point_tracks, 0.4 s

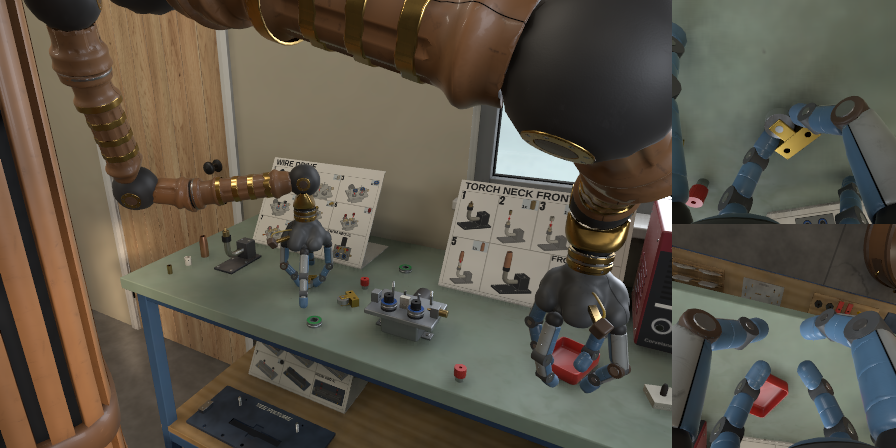R 368 230 731, 1 94 35, -48 -30 82, 50, tips 0 -35 179, 35 0 179, 0 35 178, -35 0 179. L -78 155 1255, 1 94 35, -100 0 3, 22, tips 0 21 179, 121 0 175, 0 -21 179, -122 0 175. Base. Camera 606, -1 -94 -35
0: (579.7, 301.7, 0.689)
1: (586.8, 380.6, 0.702)
2: (547.1, 355.7, 0.760)
3: (0.000, -0.035, 0.179)
4: (0.035, 0.000, 0.179)
5: (0.000, 0.035, 0.178)
6: (-0.035, 0.000, 0.179)
10: (305.2, 239.0, 1.213)
11: (299.0, 279.5, 1.256)
12: (314.4, 279.6, 1.255)
13: (0.000, 0.021, 0.179)
14: (0.121, 0.000, 0.175)
15: (0.000, -0.021, 0.179)
16: (-0.122, 0.000, 0.175)
base: (0.000, 0.000, 0.000)

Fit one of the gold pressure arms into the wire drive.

0: (579.8, 301.7, 0.689)
1: (586.8, 380.6, 0.702)
2: (547.2, 355.7, 0.760)
3: (0.000, -0.034, 0.179)
5: (0.000, 0.036, 0.179)
10: (306.2, 232.7, 1.203)
11: (302.8, 273.8, 1.245)
12: (312.6, 273.9, 1.244)
13: (0.000, 0.009, 0.173)
14: (0.117, 0.000, 0.177)
15: (0.000, -0.004, 0.169)
16: (-0.128, 0.000, 0.170)
